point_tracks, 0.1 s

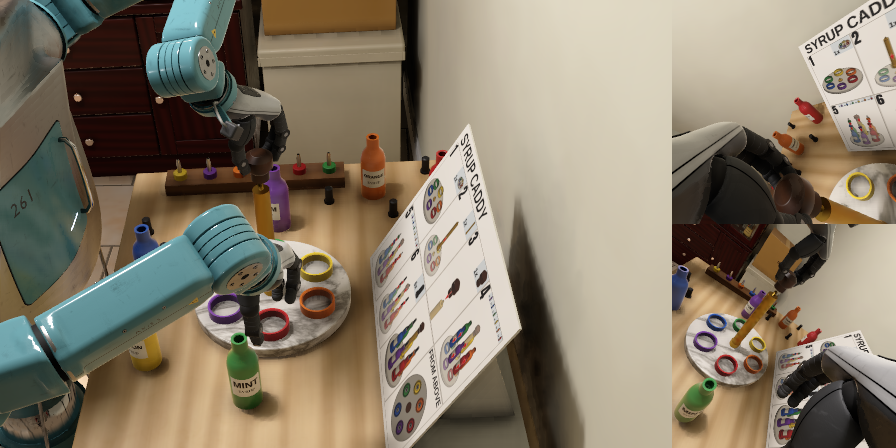R -79 107 1095, 4 77 64, 33 -61 72, 59, tips 15 10 124, 21 84 125, 4 84 125. L -111 -93 1286, -4 72 69, -67 49 -55, 33, tips 15 -22 124, 24 -72 125, 6 -70 125. Base. Camera 1026, -4 -77 -64
0: (260.0, 236.7, 1.018)
1: (255.7, 335.6, 1.066)
2: (281.3, 290.4, 1.123)
3: (0.015, 0.010, 0.124)
4: (0.021, 0.084, 0.125)
5: (0.004, 0.084, 0.125)
10: (254.5, 87.1, 1.204)
11: (242.9, 166.0, 1.272)
12: (270.1, 148.8, 1.301)
13: (0.015, -0.022, 0.124)
14: (0.024, -0.072, 0.125)
15: (0.006, -0.070, 0.125)
base: (0.000, 0.000, 0.000)

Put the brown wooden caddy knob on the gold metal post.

0: (259.9, 236.5, 1.018)
1: (255.6, 335.5, 1.066)
2: (281.2, 290.1, 1.123)
10: (254.2, 88.3, 1.207)
11: (246.8, 164.9, 1.278)
12: (266.3, 152.7, 1.299)
13: (0.017, -0.032, 0.122)
14: (0.023, -0.065, 0.124)
15: (0.006, -0.067, 0.124)
